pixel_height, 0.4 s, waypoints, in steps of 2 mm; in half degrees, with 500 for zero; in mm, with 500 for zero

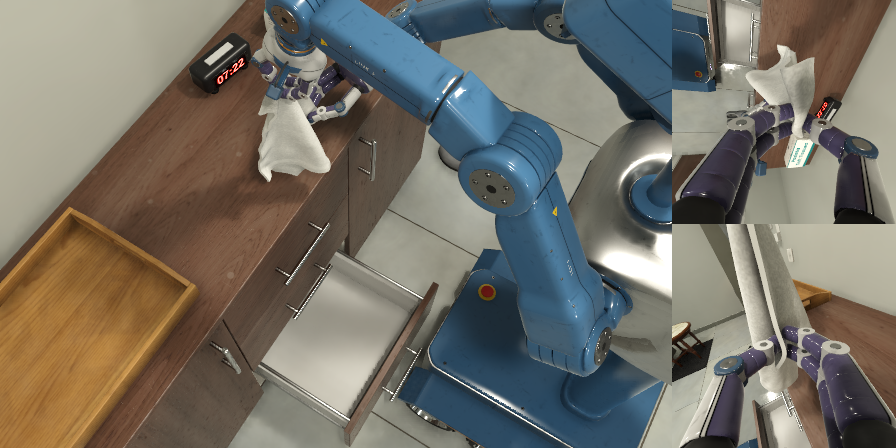R -63 964 697, -75 24 -62, -59 20 79, 0, tips 0 -8 146, 12 6 147, -12 5 147. L -91 822 641, -16 97 20, -89 -23 39, 3, tips 0 25 144, 12 5 144, -12 5 144. Camera 1955, -2 90 44, 100 2 0

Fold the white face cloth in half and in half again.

R314107497505499498501t500518491i500485493m500485493 L288086567500500500499t500500500i500501500m500500499
